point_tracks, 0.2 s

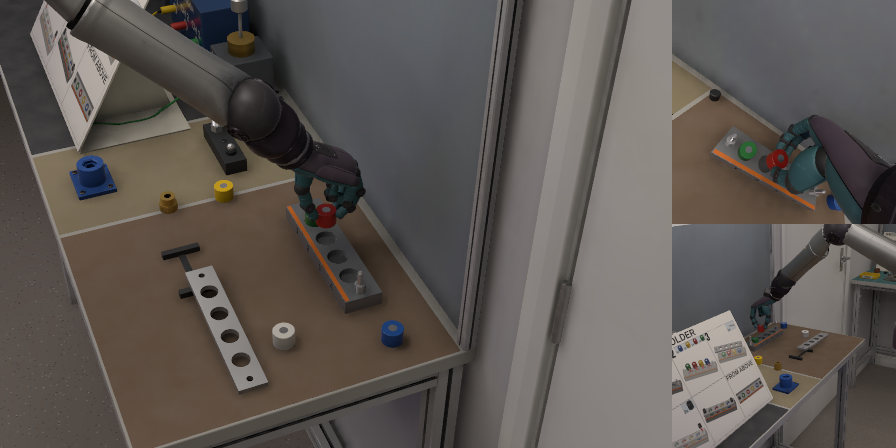R -13 -21 1506, -1 77 64, 92 -24 31, 23, tips 15 26 124, 23 65 125, 6 63 125, -10 43 56, -22 42 51. Base. Camera 1021, 1 -77 -64
0: (326.9, 139.5, 1.429)
1: (312.3, 211.8, 1.499)
2: (339.9, 204.6, 1.513)
3: (0.015, 0.026, 0.124)
4: (0.023, 0.065, 0.125)
5: (0.006, 0.063, 0.125)
6: (-0.010, 0.043, 0.056)
7: (-0.022, 0.042, 0.051)
base: (0.000, 0.000, 0.000)

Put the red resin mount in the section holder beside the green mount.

0: (326.5, 154.9, 1.446)
1: (317.0, 224.4, 1.518)
2: (334.8, 219.7, 1.527)
3: (0.016, 0.038, 0.121)
4: (0.022, 0.058, 0.123)
5: (0.006, 0.057, 0.123)
7: (-0.021, 0.042, 0.051)
